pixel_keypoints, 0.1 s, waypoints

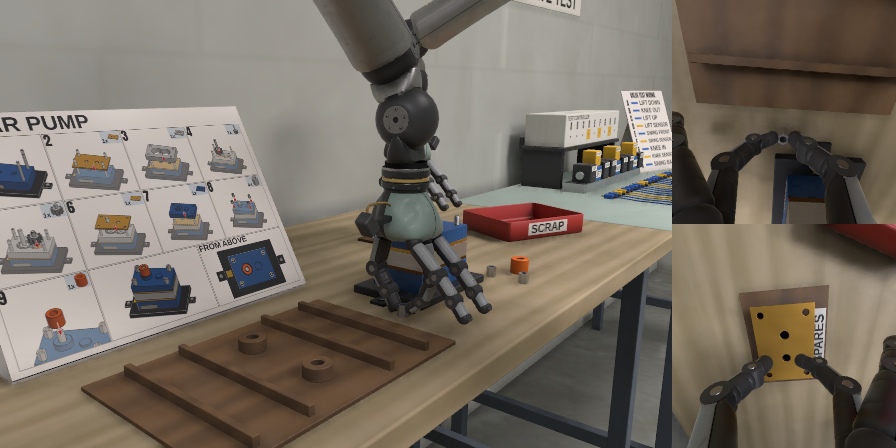R 137 -40 1197, 0 98 21, 74 14 -65, 24, tips 0 -22 145, 23 103 129, 0 20 147, -23 102 129. L 86 100 785, 0 98 21, -74 -14 65, 9, tips 0 13 145, 23 -103 128, 0 -13 144, -23 -104 128. Base. Camera 287, -1 -98 -21

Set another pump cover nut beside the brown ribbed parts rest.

R569378500558467502578471499t500499500i500500500m500500500r500500500 L567478500557610498573616502t500499501i500500500m500501500r500500500 B500500500
